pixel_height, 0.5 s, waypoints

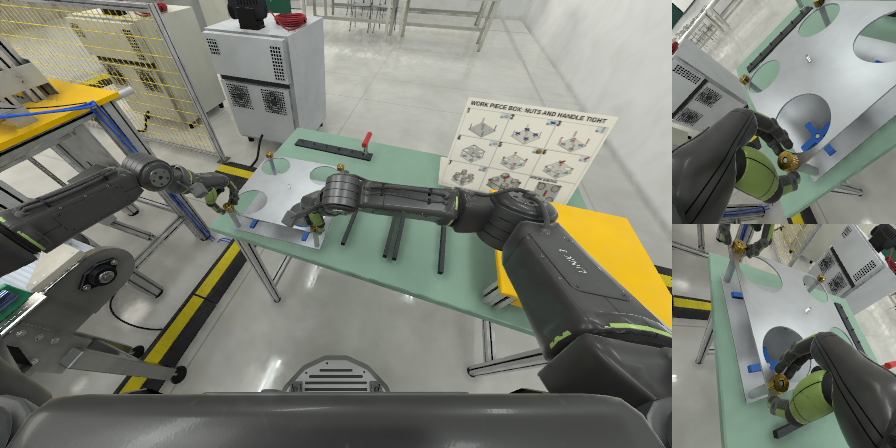R -57 486 377, 0 100 -1, -53 0 85, 28, tips 15 25 124, 24 69 125, 7 68 125, -10 41 66, -21 39 60. L -320 486 451, 0 100 0, -43 0 -90, 28, tips 15 -25 124, 23 -69 125, 6 -68 125, -9 -40 66, -21 -39 60. Base. Head 0 52. Camera 592, 0 79 62, 100 0 0

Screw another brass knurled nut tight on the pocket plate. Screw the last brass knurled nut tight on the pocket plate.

R314224106500406502494t500505500i500495500m500496500r500500499l501500499 L227204106500399499495t500496500i500504500m501504500r500500499l500500500 B500500500
